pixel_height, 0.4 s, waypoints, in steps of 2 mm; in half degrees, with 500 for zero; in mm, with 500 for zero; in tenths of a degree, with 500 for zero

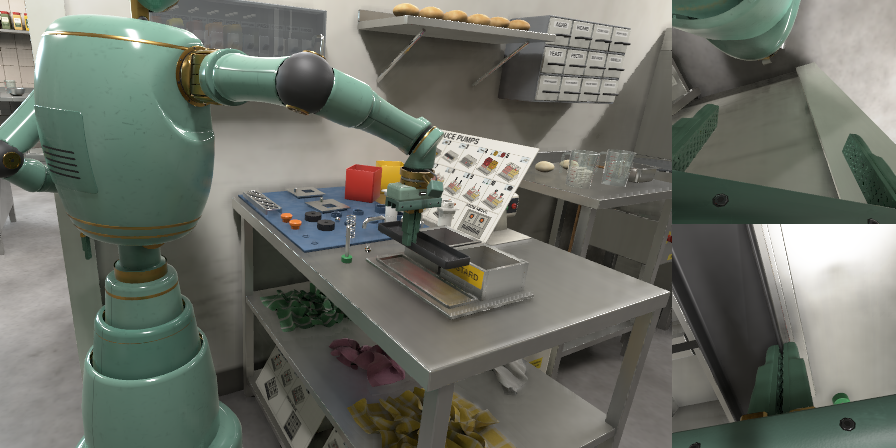R 173 327 902, -1 100 1, -88 0 -48, 2. L -661 561 1269, -1 100 2, -100 -1 1, 110. Base. Camera 1271, 2 32 95, 100 -5 0

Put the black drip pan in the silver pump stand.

R413261450500500499498 L108255355 B500500500
